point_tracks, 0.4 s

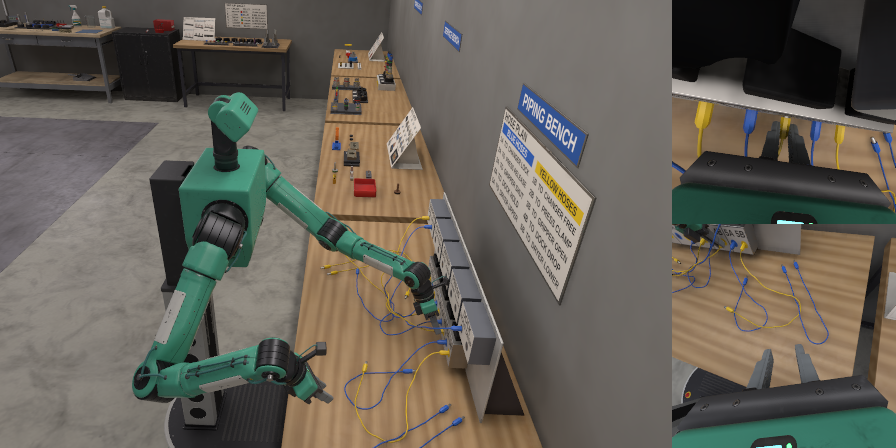R -29 417 1217, 53 57 63, 42 46 -78, 33. L 341 354 1651, 37 89 25, -1 27 -96, 13. Base. Camera 1184, 3 -87 -50
0: (295.0, 372.6, 1.141)
1: (318.9, 383.3, 1.237)
2: (327.5, 398.8, 1.196)
10: (424.4, 297.4, 1.621)
11: (436.9, 330.2, 1.635)
12: (435.1, 325.6, 1.667)
base: (0.000, 0.000, 0.000)

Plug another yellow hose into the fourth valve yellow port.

0: (295.7, 372.9, 1.142)
1: (319.5, 383.6, 1.237)
2: (328.1, 399.1, 1.196)
10: (425.3, 297.8, 1.621)
11: (437.6, 329.6, 1.642)
12: (436.5, 326.8, 1.661)
